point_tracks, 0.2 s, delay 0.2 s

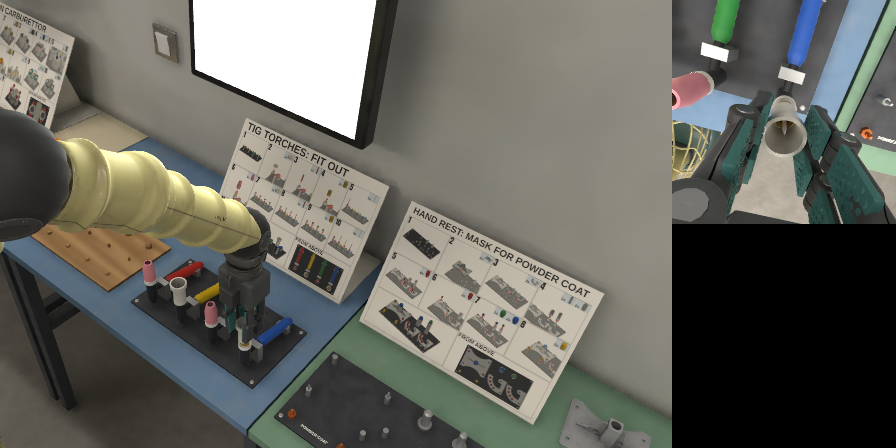R -175 190 1116, -10 76 64, 81 43 -39, 29. Base. Camera 1026, 10 -76 -64
0: (243.4, 278.6, 1.040)
1: (233.9, 316.2, 1.126)
2: (253.3, 329.0, 1.107)
base: (0.000, 0.000, 0.000)

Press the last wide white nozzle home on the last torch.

0: (243.4, 280.0, 1.042)
1: (239.5, 321.1, 1.123)
2: (247.4, 326.3, 1.115)
